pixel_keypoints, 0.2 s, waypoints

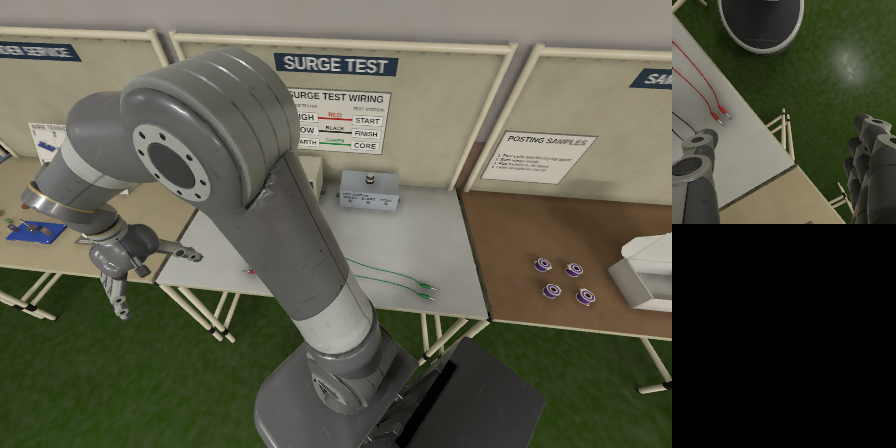R -424 130 635, 0 65 76, -71 54 -46, 152, tips 0 -92 176, 30 90 178, 0 90 178, -30 90 178. Base. Head -45 50. Camera 895, 0 -64 -77

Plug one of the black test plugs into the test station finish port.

R294538496357548497285617497i500500500m500500500r500500500 B529499466 E500500
